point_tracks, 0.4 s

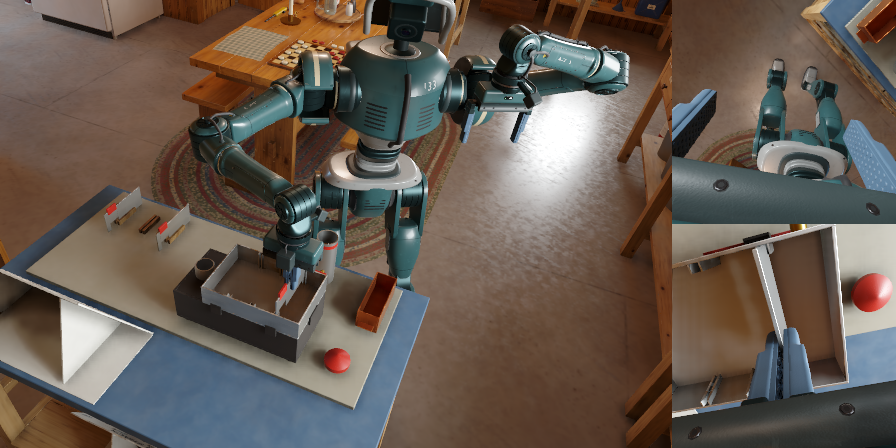R -93 121 1094, -9 75 65, 92 31 -23, 2. L 341 -194 1165, -9 75 65, -99 3 -17, 110. Base. Camera 1000, 9 -75 -65
0: (292.6, 238.7, 1.016)
1: (285.5, 279.3, 1.097)
2: (295.1, 282.8, 1.092)
10: (505.1, 85.5, 1.086)
11: (461.0, 135.4, 1.154)
12: (515.9, 135.5, 1.176)
base: (0.000, 0.000, 0.000)

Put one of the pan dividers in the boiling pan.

0: (292.2, 242.3, 1.022)
1: (285.6, 282.6, 1.102)
2: (294.3, 285.8, 1.098)
10: (505.1, 85.5, 1.086)
11: (461.0, 135.4, 1.154)
12: (515.9, 135.6, 1.176)
